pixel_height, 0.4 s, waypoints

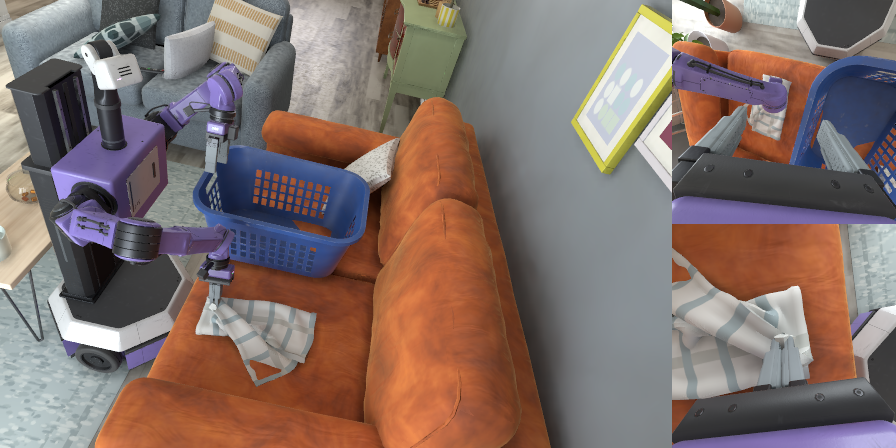R -173 1134 859, 2 93 -37, -99 6 11, 4. L -205 736 1031, -4 95 -31, 12 31 94, 94. Camera 1202, 12 65 75, 98 -18 0

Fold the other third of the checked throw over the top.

R214300055501500500497 L216162465
